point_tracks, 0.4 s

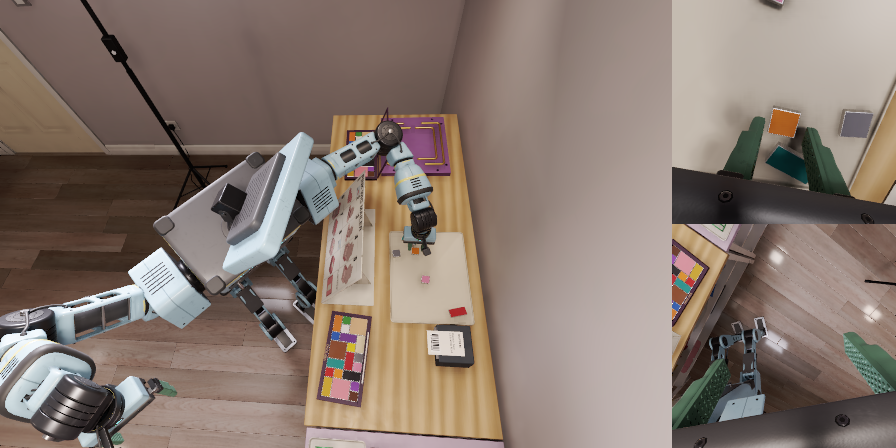R -378 375 720, 7 51 86, -72 62 -30, 110. L 308 90 1400, 7 51 86, -99 -5 11, 37. Base. Camera 1310, -7 -51 -86
0: (106.2, 409.0, 0.617)
1: (171.8, 388.2, 0.740)
2: (113.5, 439.5, 0.701)
10: (419.2, 231.2, 1.297)
11: (407.6, 246.1, 1.403)
12: (422.8, 247.0, 1.397)
base: (0.000, 0.000, 0.000)

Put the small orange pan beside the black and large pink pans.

0: (106.1, 409.0, 0.617)
1: (171.7, 388.2, 0.740)
2: (113.5, 439.4, 0.701)
10: (418.8, 232.5, 1.305)
11: (407.3, 247.3, 1.411)
12: (422.5, 248.2, 1.404)
